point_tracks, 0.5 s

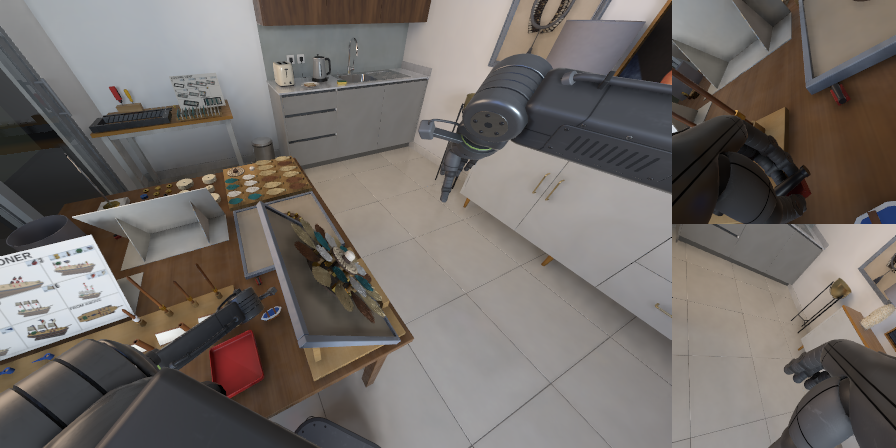R 221 -83 453, 0 72 69, 35 -65 68, 81, tips 13 -10 103, 18 89 104, 3 89 105, -11 90 102, -24 88 86. L -292 280 739, 1 72 70, 77 44 -46, 13, tips 12 -26 104, 19 -52 106, 5 -52 105, -8 -35 47, -18 -35 43. Base. Camera 1514, 0 -72 -69
0: (468.5, 120.5, 0.370)
1: (443.5, 196.2, 0.419)
2: (444.7, 170.0, 0.487)
3: (0.013, -0.010, 0.103)
4: (0.018, 0.089, 0.104)
5: (0.003, 0.089, 0.105)
6: (-0.011, 0.090, 0.102)
7: (-0.024, 0.088, 0.086)
10: (235.1, 289.5, 0.655)
11: (249.6, 311.2, 0.731)
12: (243.7, 305.0, 0.746)
13: (0.012, -0.026, 0.104)
14: (0.019, -0.052, 0.106)
15: (0.005, -0.052, 0.105)
16: (-0.008, -0.035, 0.047)
17: (-0.018, -0.035, 0.043)
base: (0.000, 0.000, 0.000)

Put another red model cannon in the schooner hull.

0: (469.3, 120.6, 0.370)
1: (444.0, 196.4, 0.419)
2: (445.3, 170.1, 0.487)
10: (217.0, 315.6, 0.564)
11: (234.7, 335.5, 0.643)
12: (229.9, 331.9, 0.650)
13: (0.014, -0.041, 0.099)
14: (0.018, -0.043, 0.103)
15: (0.005, -0.045, 0.103)
17: (-0.018, -0.034, 0.044)
